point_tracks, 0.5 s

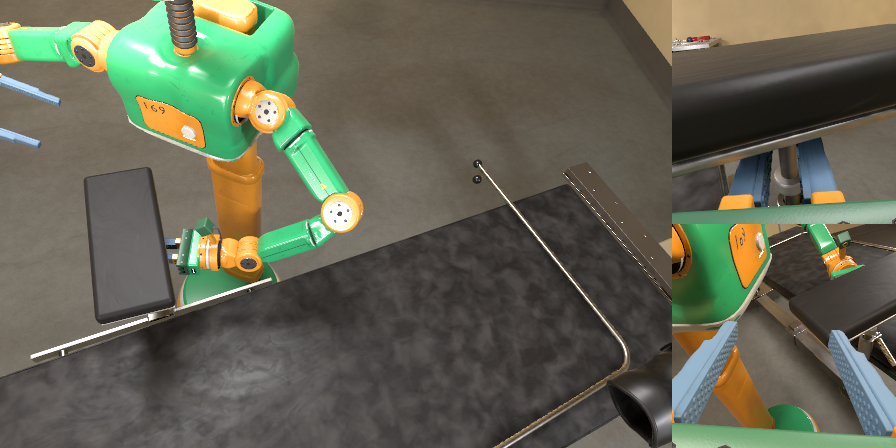R -537 -188 863, 90 31 32, -21 92 -33, 80. L -394 48 891, -99 -5 -11, -2 -84 55, 16. Camera 1058, 13 -55 -83
0: (-32.8, 94.1, 0.825)
1: (53.0, 97.5, 0.879)
2: (30.6, 143.9, 0.846)
10: (191.7, 250.8, 0.903)
11: (128.7, 240.2, 0.900)
12: (124.5, 256.5, 0.881)

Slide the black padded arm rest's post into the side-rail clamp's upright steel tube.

0: (-32.2, 93.7, 0.825)
1: (53.6, 97.2, 0.880)
2: (31.2, 143.5, 0.847)
10: (192.8, 255.9, 0.921)
11: (130.2, 249.3, 0.914)
12: (127.9, 258.3, 0.903)
